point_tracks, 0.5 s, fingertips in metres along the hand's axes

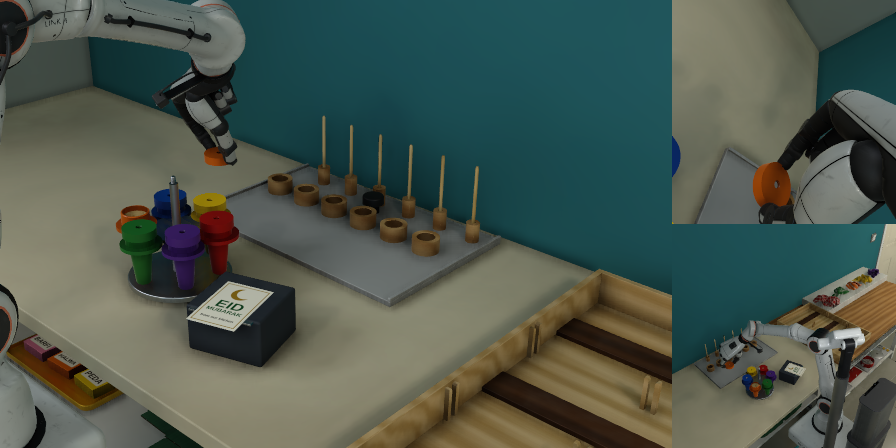R -205 -132 1675, 28 74 61, -58 -38 72, 27, tips 21 32 176, 22 98 178, 9 64 89, -14 61 79, -31 59 72. Base. Camera 779, 0 -90 -44
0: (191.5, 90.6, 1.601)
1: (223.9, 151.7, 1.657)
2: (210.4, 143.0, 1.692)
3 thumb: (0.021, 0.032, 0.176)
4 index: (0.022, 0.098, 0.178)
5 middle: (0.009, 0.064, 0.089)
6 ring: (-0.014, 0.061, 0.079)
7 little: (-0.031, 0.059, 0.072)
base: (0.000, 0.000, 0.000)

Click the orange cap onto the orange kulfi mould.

0: (140.8, 83.1, 1.489)
1: (173.0, 146.5, 1.557)
2: (160.2, 141.3, 1.576)
3 thumb: (0.023, 0.058, 0.170)
4 index: (0.025, 0.075, 0.172)
7 little: (-0.030, 0.058, 0.073)
